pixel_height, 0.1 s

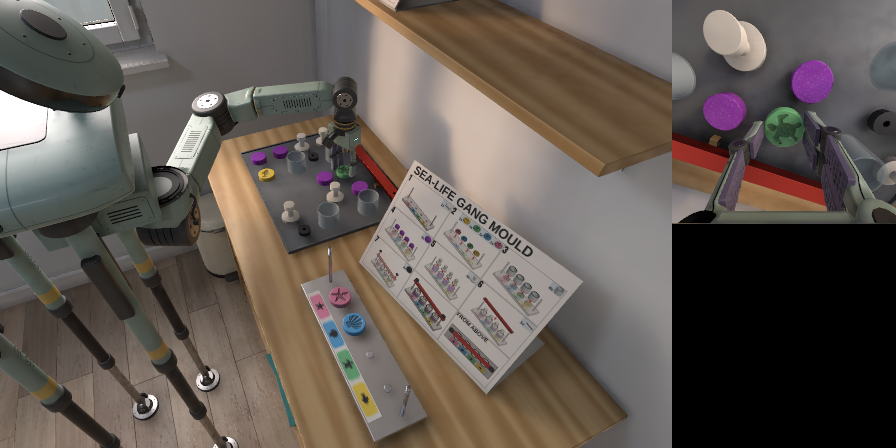R 21 807 1029, 0 100 0, -73 0 68, 49. Base. Camera 853, -1 72 70, 100 1 0

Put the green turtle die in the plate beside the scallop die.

R345159088500494500494
